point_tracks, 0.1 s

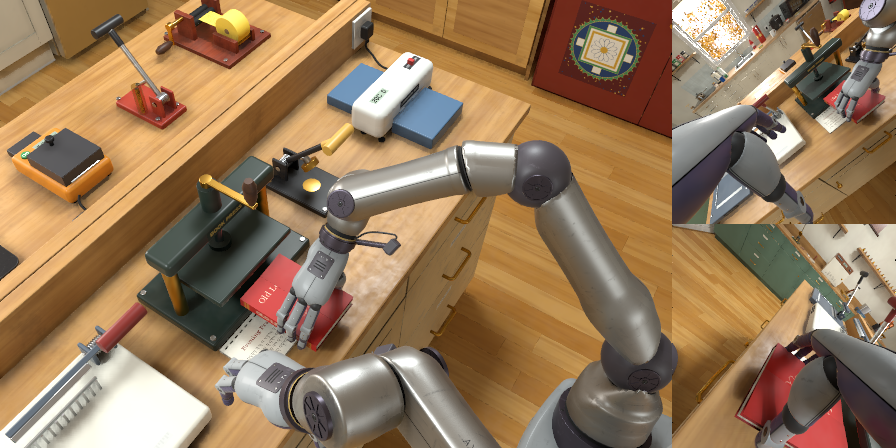R -32 161 1179, -8 59 80, -56 64 -53, 106, tips 16 -14 135, 29 120 134, 5 118 137, -18 119 133. L -67 234 817, 0 64 77, 77 49 -41, 106, tips 17 12 136, 28 -115 137, 6 -116 138, -18 -116 134. Camera 1070, 0 -64 -77
0: (321.5, 277.3, 1.082)
1: (336.5, 287.6, 1.212)
2: (297.0, 336.8, 1.146)
3: (0.016, -0.014, 0.135)
4: (0.029, 0.120, 0.134)
5: (0.005, 0.118, 0.137)
6: (-0.018, 0.119, 0.133)
10: (275.1, 364.2, 0.724)
11: (320.0, 439.7, 0.791)
12: (246.5, 379.3, 0.842)
13: (0.017, 0.012, 0.136)
14: (0.028, -0.115, 0.137)
15: (0.006, -0.116, 0.138)
16: (-0.018, -0.116, 0.134)

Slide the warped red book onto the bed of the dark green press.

0: (321.8, 276.9, 1.082)
1: (335.6, 288.2, 1.210)
2: (297.7, 335.5, 1.146)
3: (0.013, 0.014, 0.138)
4: (0.029, 0.104, 0.139)
5: (0.005, 0.103, 0.139)
6: (-0.017, 0.109, 0.135)
10: (275.1, 364.4, 0.724)
11: (320.0, 439.8, 0.791)
12: (246.5, 379.3, 0.842)
